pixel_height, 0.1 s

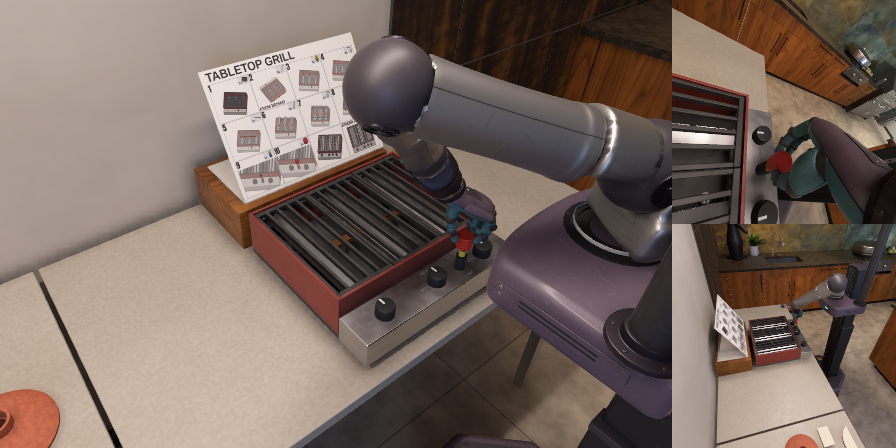R 264 675 784, 0 100 -1, 99 0 13, 24, tips 15 26 124, 24 64 125, 6 66 125, -10 43 56, -22 42 51. Base. Camera 833, 0 64 77, 100 -1 0

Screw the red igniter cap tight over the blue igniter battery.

R464238151500500499485t501516496i499492498m500493498r500500500l500500500 B500500500
